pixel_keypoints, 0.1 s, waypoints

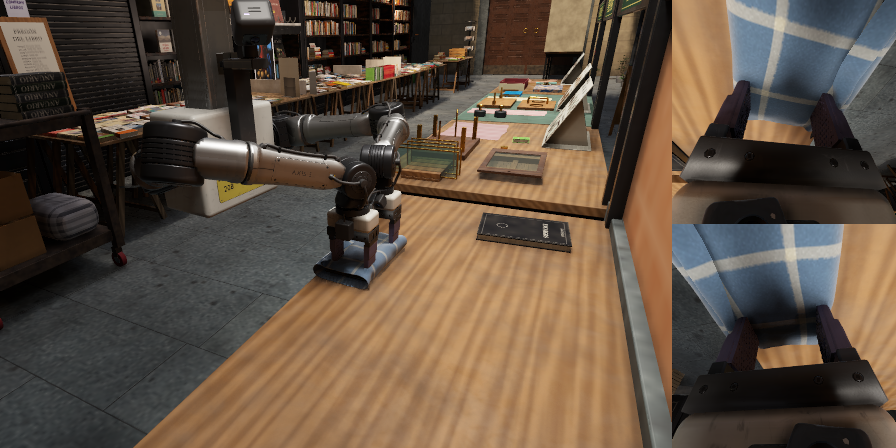R 37 68 907, 3 92 40, 88 17 -45, 64. L 99 21 1009, 3 92 40, -88 -16 45, 67. Camera 472, -3 -92 -40

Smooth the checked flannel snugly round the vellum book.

R513468503496541504534553501 L539440502521507504558518501
